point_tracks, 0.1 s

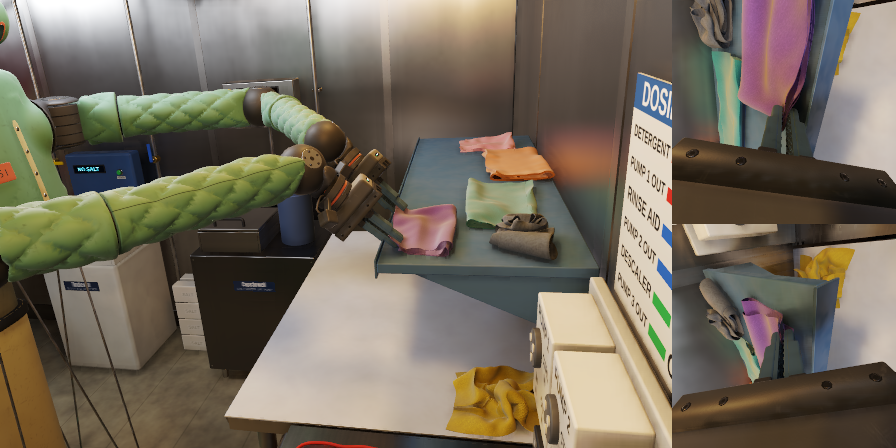R 106 26 993, 79 58 19, -61 74 30, 3. L 131 -34 1146, 74 67 -4, -56 66 50, 7. Base. Camera 1646, -8 -94 -34
0: (340.9, 198.4, 0.970)
1: (397.4, 232.6, 0.989)
2: (389.2, 241.9, 0.996)
10: (355.1, 168.6, 1.150)
11: (393.8, 211.0, 1.153)
12: (401.9, 202.2, 1.139)
base: (0.000, 0.000, 0.000)

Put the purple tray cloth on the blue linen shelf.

0: (342.0, 198.7, 0.970)
1: (401.1, 229.9, 0.987)
2: (387.6, 245.2, 0.999)
10: (356.0, 168.9, 1.151)
11: (391.3, 214.9, 1.159)
12: (406.2, 198.8, 1.134)
